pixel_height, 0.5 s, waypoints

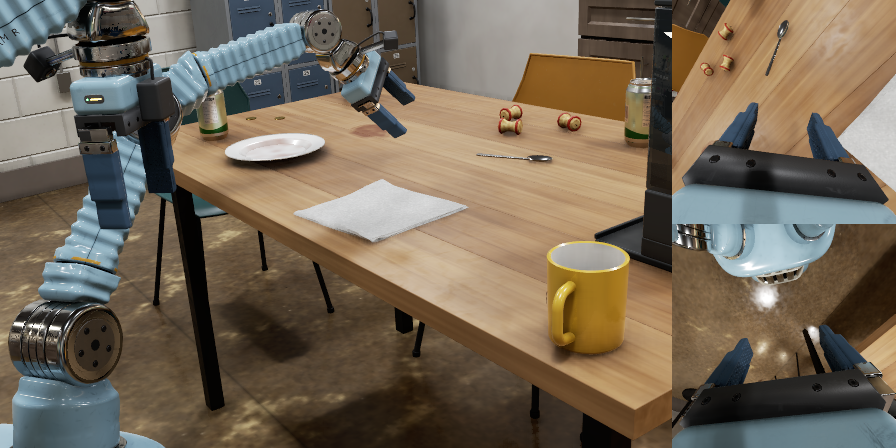R -213 232 743, 0 100 0, 21 0 98, 94. L 90 324 1411, 62 73 27, -29 54 -79, 70. Camera 439, -3 35 94, 100 8 0

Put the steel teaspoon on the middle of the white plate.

R138196207 L454125071450445436430
